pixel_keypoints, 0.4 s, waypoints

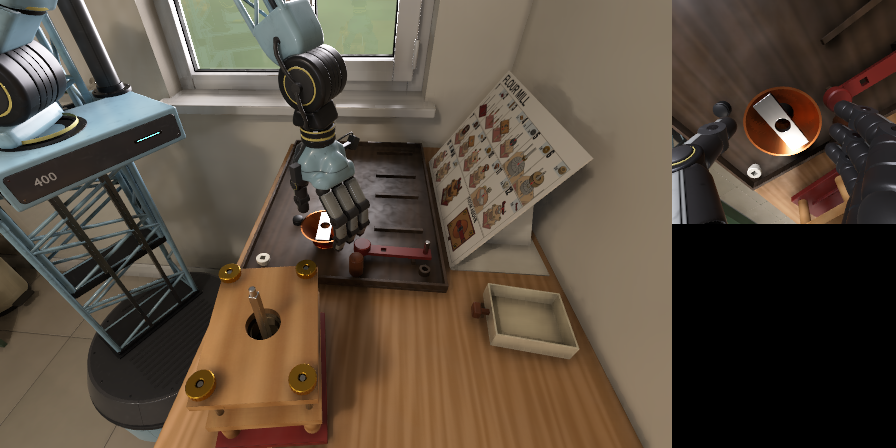R -23 -11 671, 4 76 65, 70 44 -56, 117, tips 0 -71 176, 30 68 178, 0 68 178, -30 69 178. Camera 1364, -3 -75 -66

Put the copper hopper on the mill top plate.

R484423512467475513513520509t500500499i500502500m500502500r500502500
